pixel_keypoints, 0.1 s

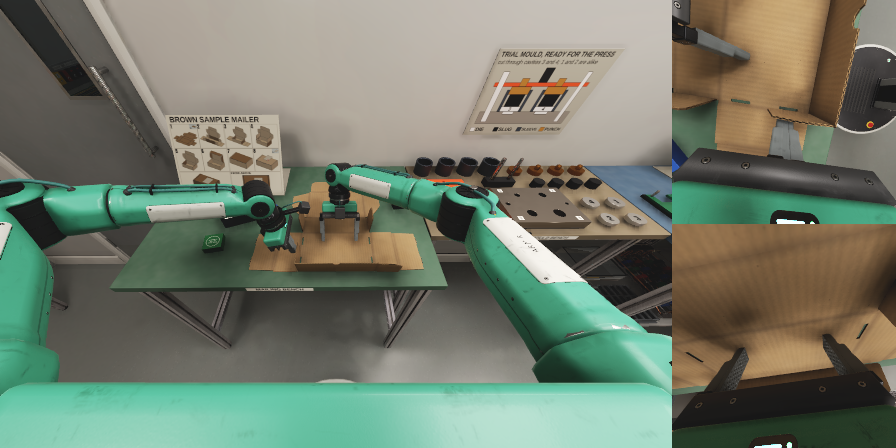R 12 44 762, 1 95 32, 100 -1 1, 100. L -130 74 674, 25 63 74, -1 76 -65, 0. Base. Head 0 48. Camera 614, 0 -67 -74

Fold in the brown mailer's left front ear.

R502472510484523508521523508 L446501502465543493466532502 B500500500
